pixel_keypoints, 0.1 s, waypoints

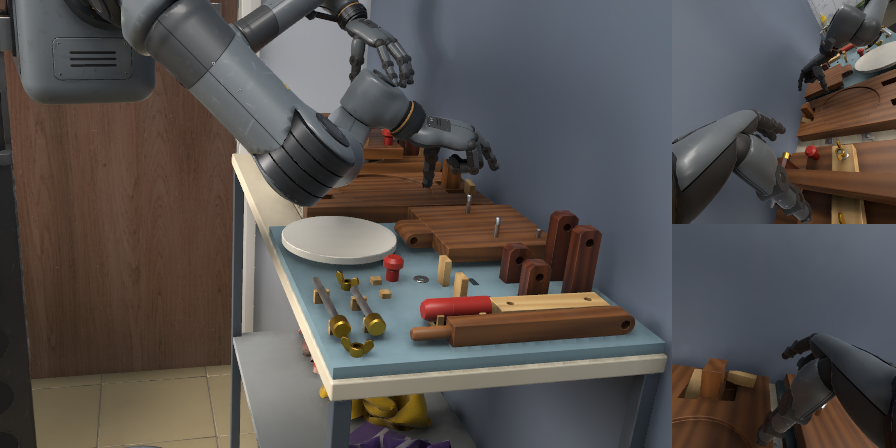R 212 -84 1303, 29 75 60, 96 -18 -23, 69, tips 17 -12 122, 29 103 124, 6 44 75, -13 40 67. L 82 -290 1580, 10 97 21, -74 -7 67, 96, tips 17 13 122, 29 -106 123, 6 -107 125, -18 -107 121. Base. Camera 1246, 6 -94 -34

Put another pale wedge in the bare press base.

R618344500606426509647421511t500510502i499484501m500500500r500500500 L533198500 B500500500
